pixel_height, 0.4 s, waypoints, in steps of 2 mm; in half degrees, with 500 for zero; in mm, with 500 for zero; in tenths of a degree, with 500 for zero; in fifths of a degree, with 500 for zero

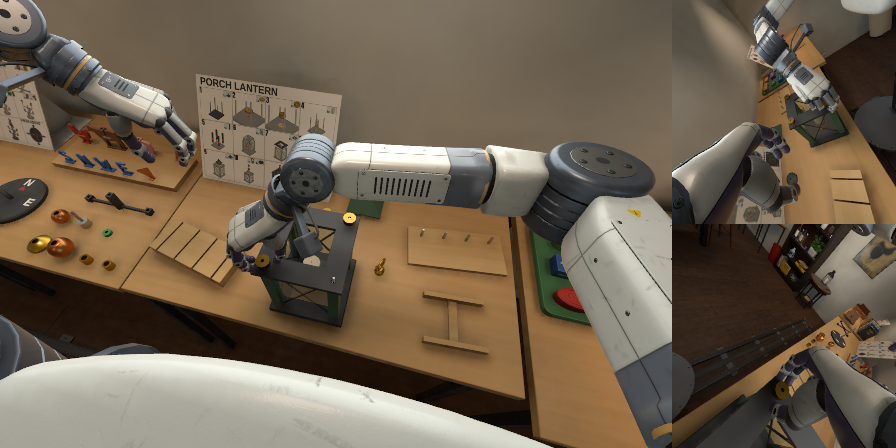R -131 471 249, 1 100 0, -98 1 -18, 31, tips 15 24 125, 24 70 125, 6 70 125, -9 40 65, -22 41 58. L -293 349 386, 0 100 0, -100 0 -1, 44, tips 15 -17 124, 24 -77 125, 6 -76 125, -10 -40 66, -21 -39 59. Base. Head 14 55. Camera 1456, 0 82 57, 100 0 0

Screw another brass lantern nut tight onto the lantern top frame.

R262260493499435501501t499500500i500500500m500500500r500501500l501498502 L165155554500500500499t500500500i500500500m500500500r500500500l500500500 B500500500
